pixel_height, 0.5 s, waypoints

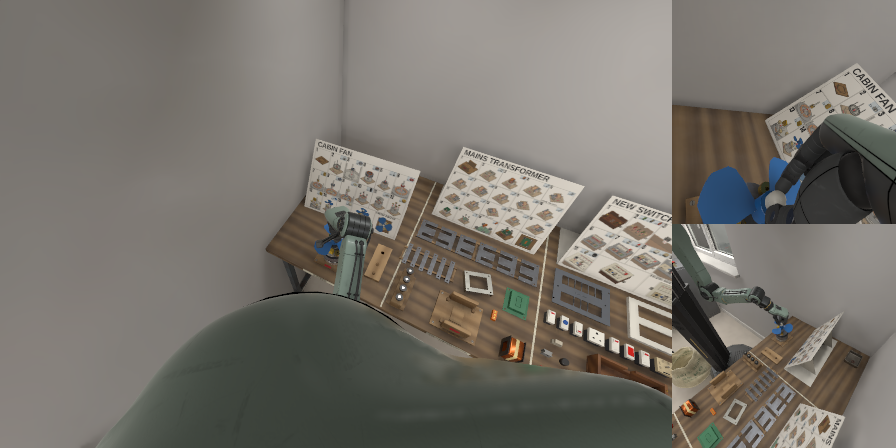R -3 837 491, 0 100 0, -30 0 96, 5, tips 20 40 148, 22 73 150, 8 54 75, -14 52 68. Base. Head -17 57. Camera 1001, 0 84 54, 100 0 0

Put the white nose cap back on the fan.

R334236152500500500495t503522493i503478492m500500500r500500500 B500500500
